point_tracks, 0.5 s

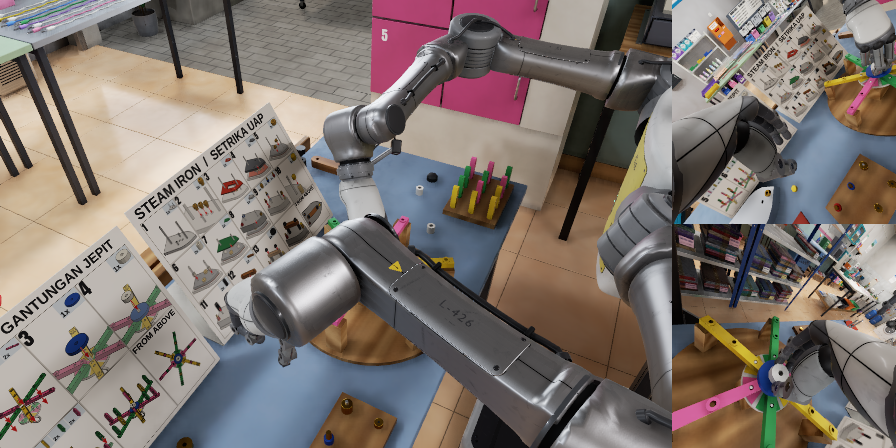R 67 56 979, 3 75 66, 20 64 -74, 21, tips 15 29 134, 26 67 135, 7 66 135, -12 46 60. L -79 154 679, 2 75 66, 61 51 -61, 32, tips 15 -27 134, 25 -75 135, 7 -75 135, -11 -44 71. Base. Camera 804, -2 -76 -66
0: (372.3, 202.9, 0.900)
1: (368.2, 245.6, 0.994)
2: (373.7, 260.8, 0.964)
3: (0.015, 0.029, 0.134)
4: (0.026, 0.067, 0.135)
5: (0.007, 0.066, 0.135)
6: (-0.012, 0.046, 0.060)
10: (263.8, 278.7, 0.600)
11: (285.0, 355.6, 0.663)
12: (263.3, 329.3, 0.695)
13: (0.015, -0.027, 0.134)
14: (0.025, -0.075, 0.135)
15: (0.007, -0.075, 0.135)
16: (-0.011, -0.044, 0.071)
base: (0.000, 0.000, 0.000)

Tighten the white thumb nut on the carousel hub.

0: (372.7, 203.3, 0.900)
1: (371.1, 248.3, 0.989)
2: (371.1, 258.2, 0.969)
3: (0.017, 0.055, 0.125)
4: (0.023, 0.053, 0.131)
5: (0.006, 0.056, 0.131)
10: (264.1, 279.0, 0.600)
11: (285.1, 355.8, 0.663)
12: (263.4, 329.6, 0.695)
13: (0.014, -0.026, 0.134)
14: (0.025, -0.074, 0.135)
15: (0.007, -0.076, 0.135)
